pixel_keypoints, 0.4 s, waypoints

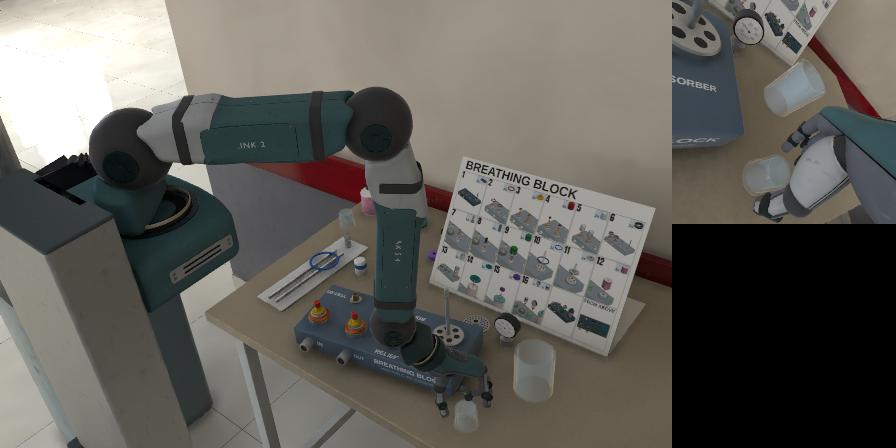R 231 323 1210, 14 91 39, 98 -19 9, 41, tips 15 9 125, 15 85 126, 6 43 74. Base. Camera 996, -12 -83 -54

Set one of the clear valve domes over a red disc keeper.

R623689502613777502643767502t500503500i500496500m500500499
